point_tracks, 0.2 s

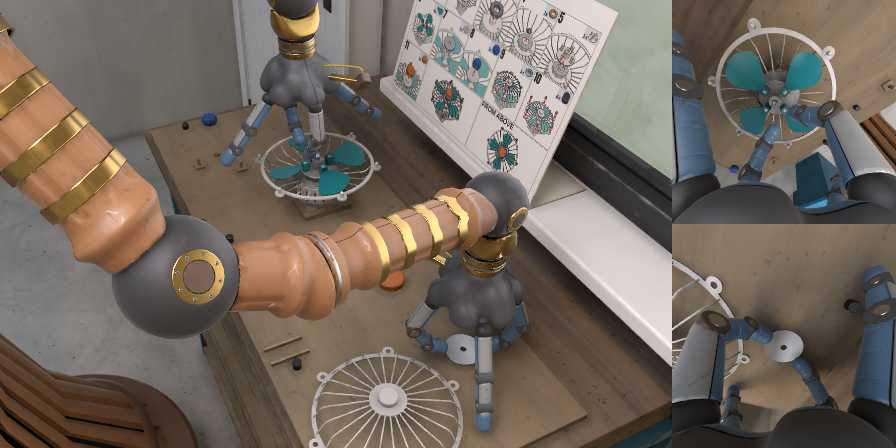R 194 188 1005, -1 76 66, 100 -3 4, 48, tips 0 -35 166, 128 0 170, 0 33 166, -131 0 169. L -56 -144 1186, 3 73 68, 44 60 -67, 24, tips 0 22 179, 144 0 159, 0 -22 179, -145 0 159. Base. Camera 819, 0 -76 -65
0: (474.5, 292.9, 0.926)
1: (440.8, 348.2, 1.003)
2: (485.2, 346.5, 1.006)
3: (0.000, -0.035, 0.166)
4: (0.128, 0.000, 0.170)
5: (0.000, 0.033, 0.166)
6: (-0.131, 0.000, 0.169)
10: (299.3, 83.3, 1.104)
11: (309.0, 148.7, 1.171)
12: (298.9, 135.7, 1.201)
13: (0.000, 0.022, 0.179)
14: (0.144, 0.000, 0.159)
15: (0.000, -0.022, 0.179)
16: (-0.145, 0.000, 0.159)
base: (0.000, 0.000, 0.000)

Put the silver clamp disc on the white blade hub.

0: (476.3, 284.6, 0.915)
1: (447.0, 341.0, 0.993)
2: (482.0, 339.7, 0.995)
3: (0.000, -0.032, 0.164)
4: (0.122, 0.000, 0.174)
5: (0.000, 0.030, 0.163)
6: (-0.126, 0.000, 0.172)
10: (299.2, 83.2, 1.104)
11: (308.9, 148.6, 1.171)
12: (298.8, 135.6, 1.201)
14: (0.147, 0.000, 0.156)
16: (-0.147, 0.000, 0.157)
